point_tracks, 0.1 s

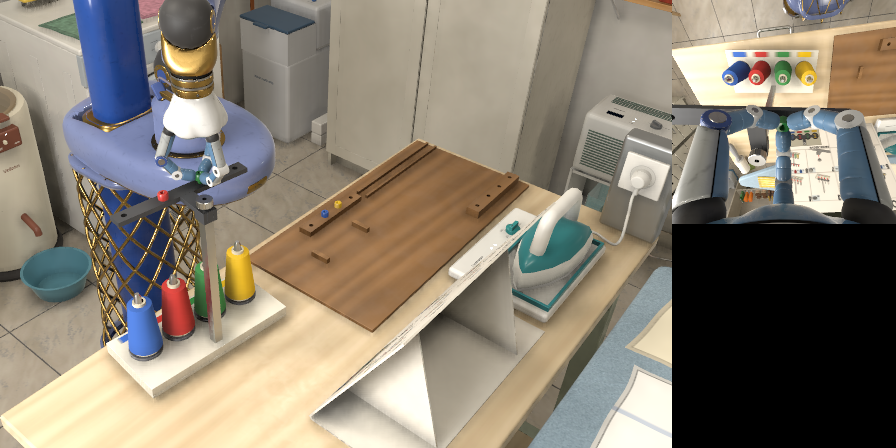R -208 -70 1119, -4 80 59, 97 -12 23, 10, tips 0 -14 132, 11 6 131, -12 6 132. Base. Camera 916, 4 -80 -59
0: (193.8, 107.5, 1.047)
1: (189.8, 178.8, 1.115)
2: (209.7, 176.6, 1.122)
3: (0.000, -0.014, 0.132)
4: (0.011, 0.006, 0.131)
5: (-0.012, 0.006, 0.132)
base: (0.000, 0.000, 0.000)

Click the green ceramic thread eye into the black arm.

0: (194.1, 110.8, 1.050)
1: (193.6, 181.3, 1.119)
2: (206.6, 179.8, 1.124)
3: (0.000, -0.008, 0.129)
4: (0.004, 0.001, 0.127)
5: (-0.004, -0.001, 0.126)
